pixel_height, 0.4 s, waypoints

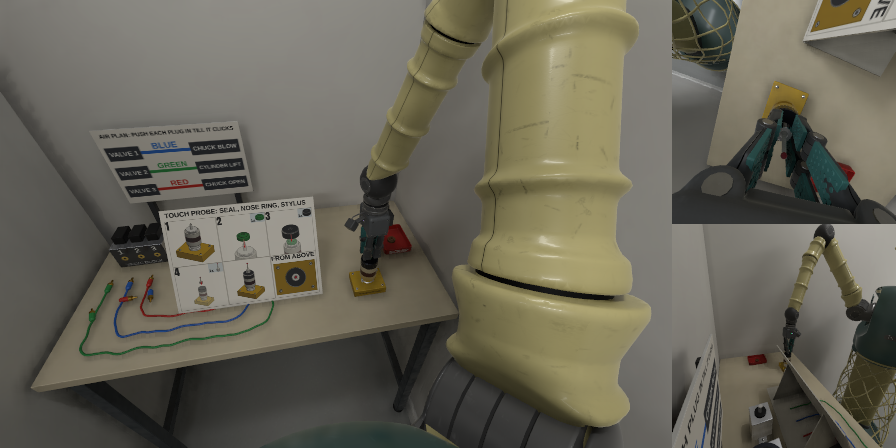R 98 582 577, 0 100 0, -25 0 97, 16. Base. Head -40 40. Camera 737, 0 64 77, 100 0 0

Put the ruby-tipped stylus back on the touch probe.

R369250151500500500485 B500500500 E501500
